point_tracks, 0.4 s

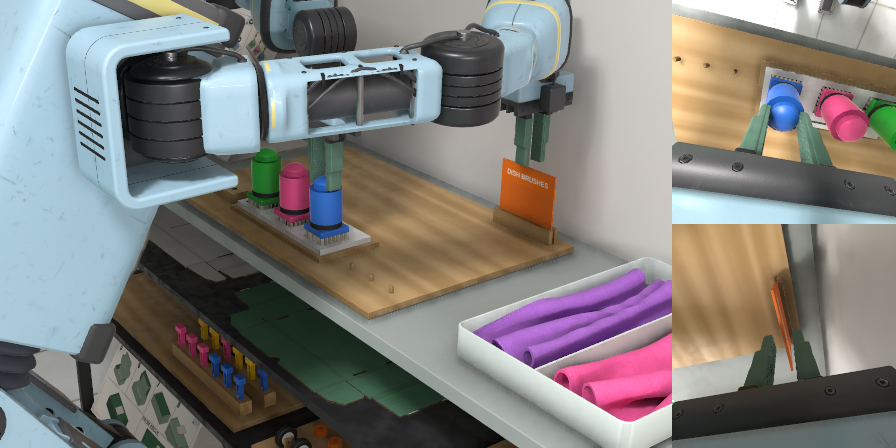R 289 -103 1499, 0 92 39, 82 -22 53, 21. L -15 -67 1452, 0 92 38, -56 -32 77, 32. Base. Camera 612, 0 -92 -38
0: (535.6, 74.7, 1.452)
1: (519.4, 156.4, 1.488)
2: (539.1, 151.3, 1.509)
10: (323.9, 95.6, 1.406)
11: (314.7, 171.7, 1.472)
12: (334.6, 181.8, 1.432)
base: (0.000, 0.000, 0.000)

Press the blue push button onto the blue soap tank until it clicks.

0: (534.8, 89.9, 1.460)
1: (521.1, 170.1, 1.498)
2: (535.5, 166.3, 1.514)
10: (323.9, 96.3, 1.407)
11: (315.9, 173.0, 1.470)
12: (333.4, 181.9, 1.435)
